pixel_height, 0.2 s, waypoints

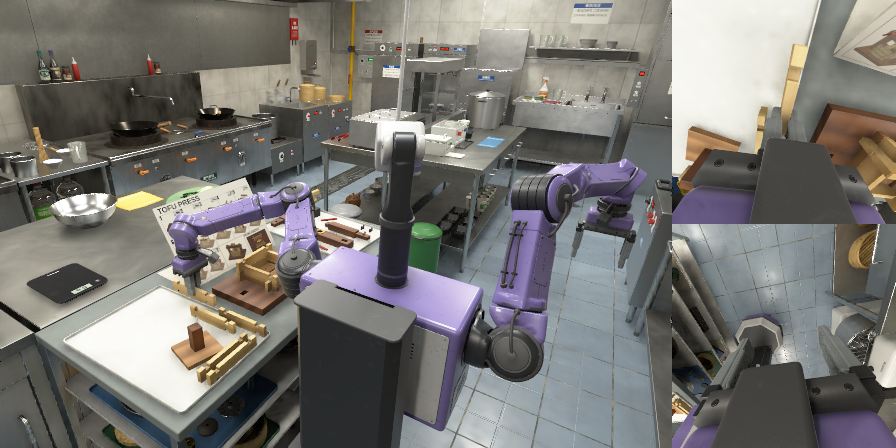R 680 507 939, 0 100 0, 85 0 -52, 94. L -428 736 1098, 0 100 0, 50 0 87, 11. Base. Camera 805, 1 42 91, 100 -2 0

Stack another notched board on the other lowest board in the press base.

R596256298 L193281100500502500489 B500500500
